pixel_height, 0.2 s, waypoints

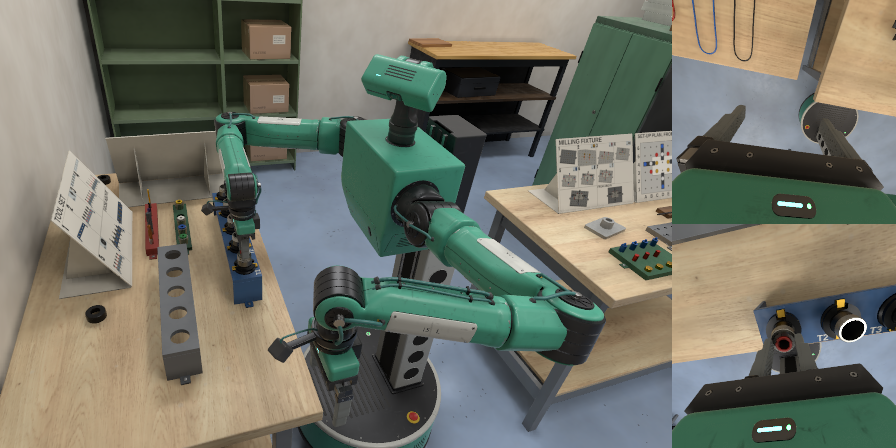R -193 800 1020, 1 100 0, -34 0 94, 31. L 43 654 475, 0 100 0, -34 0 94, 110. Base. Camera 960, 5 56 83, 100 -9 0

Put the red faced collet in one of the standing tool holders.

R243250158501501501469 L326387306500500500500 B500500500
